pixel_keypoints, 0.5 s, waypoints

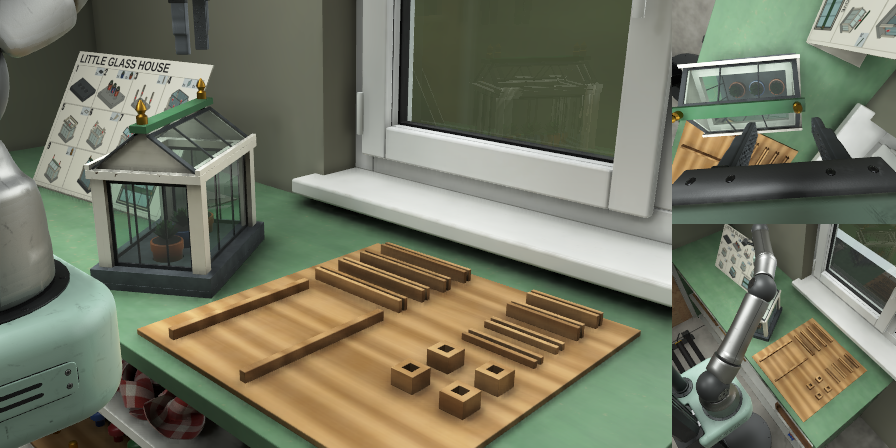R -218 -273 1145, 1 95 32, 20 -32 93, 66. Camera 1209, 0 -95 -32

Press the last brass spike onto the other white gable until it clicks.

R345108475340208474362203476
